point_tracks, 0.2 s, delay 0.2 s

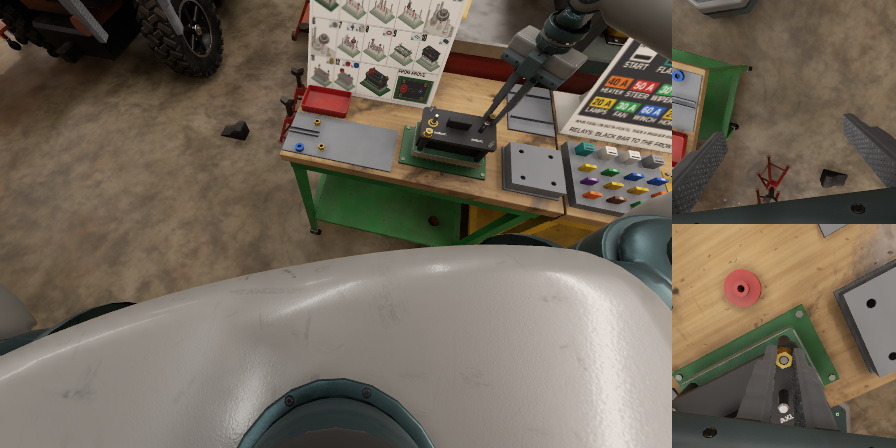R 410 -282 580, 0 36 93, 63 72 -27, 16. L -369 -365 417, 0 36 93, -98 16 -6, 128. Head -10 69. Camera 553, 0 -36 -93
0: (531.5, 67.4, 0.468)
1: (487.6, 110.0, 0.585)
2: (499.2, 118.3, 0.575)
10: (64.5, -76.3, 0.305)
11: (95.1, 31.4, 0.413)
12: (177.8, 22.9, 0.422)
head: (-0.176, 1.201)

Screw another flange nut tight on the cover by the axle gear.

0: (530.4, 68.6, 0.470)
1: (492.2, 111.9, 0.585)
2: (493.0, 117.7, 0.578)
10: (64.5, -76.3, 0.306)
11: (95.2, 31.4, 0.413)
12: (177.8, 22.9, 0.422)
